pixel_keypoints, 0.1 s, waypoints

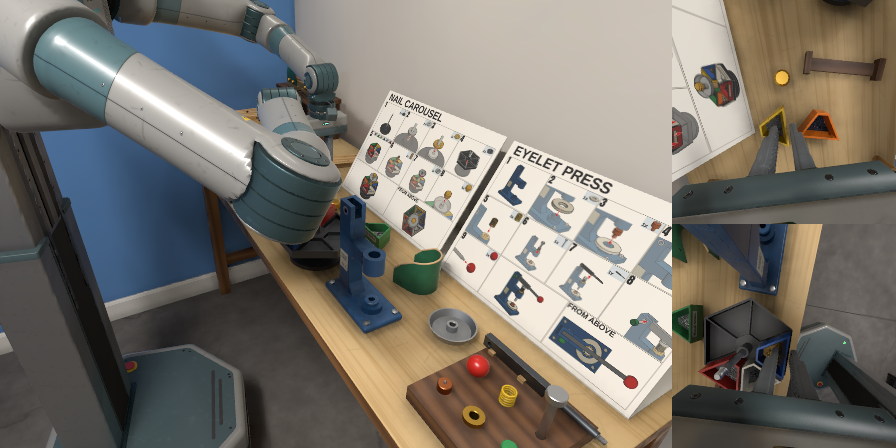R -104 14 920, -1 86 52, -86 25 -44, 21. L -38 -138 1221, -1 85 52, -89 23 -39, 21. Base. Camera 574, 1 -86 -52

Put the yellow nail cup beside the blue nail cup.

R446419490458495491441502491 L485363500 B500500500
